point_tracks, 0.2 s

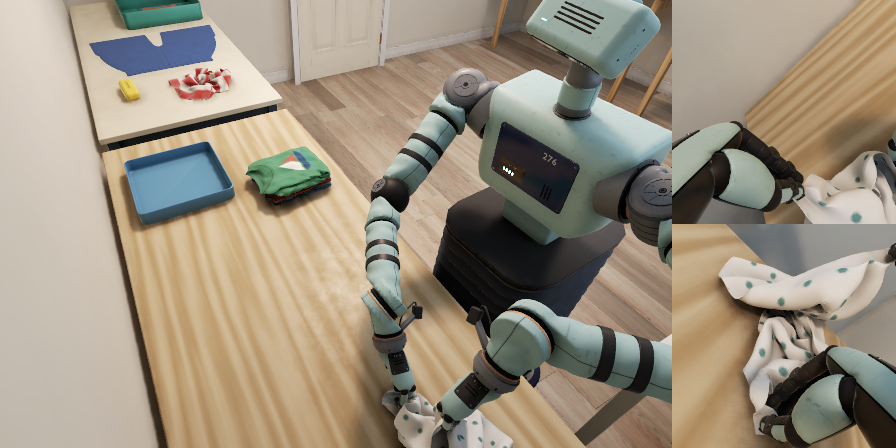R 129 343 853, 0 75 66, 26 64 -72, 8, tips 13 27 105, 18 46 106, 4 49 105. L 184 306 671, 6 68 73, 80 -47 37, 0, tips 14 -35 105, 19 -44 106, 4 -36 103. Base. Camera 851, 1 -72 -69
0: (405.4, 360.9, 0.773)
1: (396.1, 385.9, 0.863)
2: (401.3, 398.9, 0.843)
3: (0.013, 0.027, 0.105)
4: (0.018, 0.046, 0.106)
5: (0.004, 0.049, 0.105)
10: (462.3, 385.3, 0.583)
11: (454.6, 411.3, 0.675)
12: (445.8, 419.3, 0.667)
13: (0.014, -0.035, 0.105)
14: (0.019, -0.044, 0.106)
15: (0.004, -0.036, 0.103)
base: (0.000, 0.000, 0.000)

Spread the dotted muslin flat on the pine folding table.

0: (405.1, 361.4, 0.776)
1: (396.7, 388.2, 0.863)
2: (400.4, 397.4, 0.848)
3: (0.013, 0.032, 0.105)
4: (0.018, 0.040, 0.105)
5: (0.004, 0.044, 0.105)
10: (462.2, 385.3, 0.583)
11: (454.6, 411.3, 0.675)
12: (445.6, 419.4, 0.667)
13: (0.020, -0.075, 0.076)
14: (0.014, -0.013, 0.087)
15: (0.005, -0.027, 0.096)
